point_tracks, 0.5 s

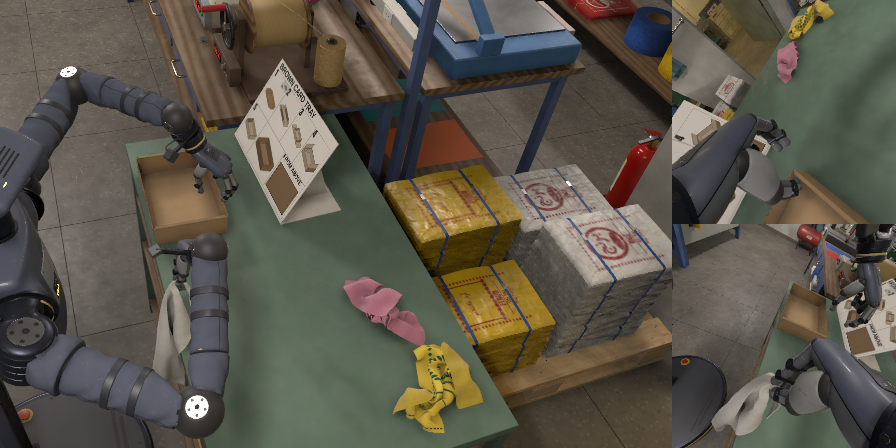R -350 120 1550, -32 72 62, -23 -69 68, 0, tips 18 36 125, 24 50 126, 7 45 125, -10 43 56, -22 42 51. L -313 -81 1750, -20 67 71, -97 -25 -3, 46, tips 15 -16 124, 23 -77 125, 6 -77 125, -10 -40 66, -22 -39 59. Base. Camera 2270, 11 -69 -72
0: (189.4, 238.7, 1.476)
1: (179.8, 279.5, 1.544)
2: (179.2, 272.9, 1.557)
3: (0.018, 0.036, 0.125)
4: (0.024, 0.050, 0.126)
5: (0.007, 0.045, 0.125)
6: (-0.010, 0.043, 0.056)
7: (-0.022, 0.042, 0.051)
10: (215.4, 156.3, 1.664)
11: (199.4, 188.0, 1.749)
12: (224.5, 194.5, 1.751)
13: (0.015, -0.016, 0.124)
14: (0.023, -0.077, 0.125)
15: (0.006, -0.077, 0.125)
16: (-0.010, -0.040, 0.066)
17: (-0.022, -0.039, 0.059)
base: (0.000, 0.000, 0.000)

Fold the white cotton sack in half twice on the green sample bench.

0: (225.9, 251.4, 1.547)
1: (223.9, 288.8, 1.624)
2: (222.5, 282.3, 1.637)
3: (0.018, 0.060, 0.115)
4: (0.019, 0.036, 0.120)
5: (0.004, 0.036, 0.119)
6: (-0.011, 0.043, 0.056)
7: (-0.021, 0.042, 0.051)
10: (215.4, 156.6, 1.664)
11: (199.3, 188.2, 1.749)
12: (224.6, 194.8, 1.751)
13: (0.015, -0.017, 0.124)
